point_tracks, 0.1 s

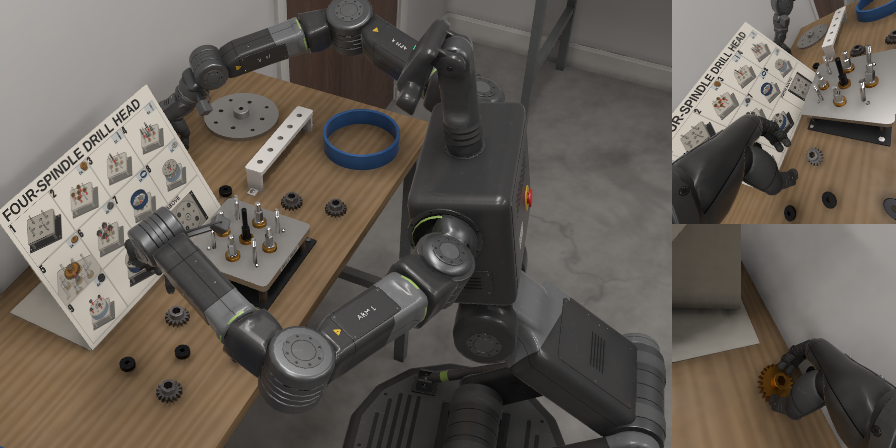R -358 -153 2160, 0 73 68, -99 12 -12, 39, tips 15 20 125, 24 74 126, 6 74 125, -10 40 66, -21 39 60. L -291 90 1729, 1 73 69, 37 64 -68, 34, tips 15 -22 124, 24 -71 125, 6 -71 125, -10 -40 66, -21 -39 60. Camera 1391, 0 -73 -68
0: (160.9, 105.9, 2.079)
1: (181.6, 149.9, 2.164)
2: (153.8, 152.9, 2.157)
3: (0.015, 0.020, 0.125)
4: (0.024, 0.074, 0.126)
5: (0.006, 0.074, 0.125)
6: (-0.010, 0.040, 0.066)
7: (-0.021, 0.039, 0.060)
10: (156.5, 224.9, 1.647)
11: (169.5, 286.5, 1.711)
12: (161.6, 265.3, 1.747)
13: (0.015, -0.022, 0.124)
14: (0.024, -0.071, 0.125)
15: (0.006, -0.071, 0.125)
16: (-0.010, -0.040, 0.066)
17: (-0.021, -0.039, 0.060)

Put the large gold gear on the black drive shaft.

0: (160.5, 106.2, 2.076)
1: (181.1, 150.3, 2.161)
2: (153.6, 153.3, 2.154)
10: (156.6, 224.8, 1.647)
11: (169.6, 286.4, 1.710)
12: (161.7, 265.2, 1.747)
14: (0.024, -0.072, 0.126)
15: (0.006, -0.072, 0.126)
16: (-0.010, -0.041, 0.065)
17: (-0.021, -0.039, 0.059)
